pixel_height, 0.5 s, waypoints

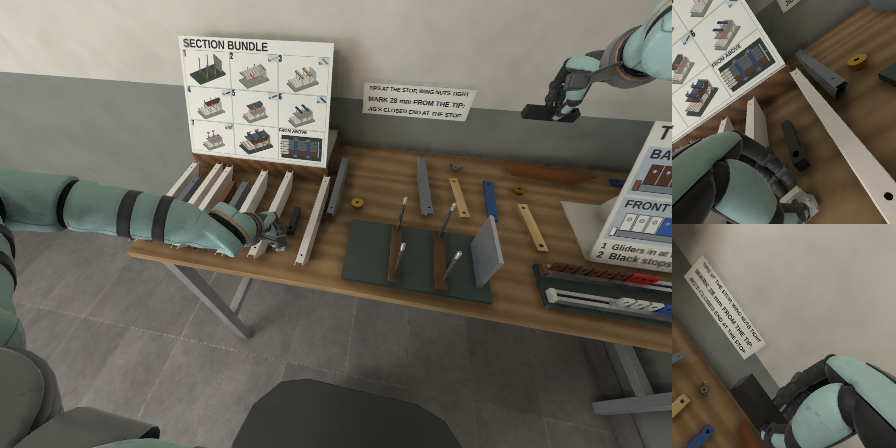R 364 238 429, 13 97 19, 11 -21 97, 11, tips 13 27 105, 18 51 105, 3 51 105. L -146 514 361, 17 98 1, 3 0 -100, 16, tips 13 -25 104, 17 -53 105, 3 -53 105. Base. Head 12 46. Camera 549, -2 78 62, 100 2 0

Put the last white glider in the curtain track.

R555108311500500500489t501510497i499494498m500496498 L278240032500500500491t500495500i500504500m500505500 E501500
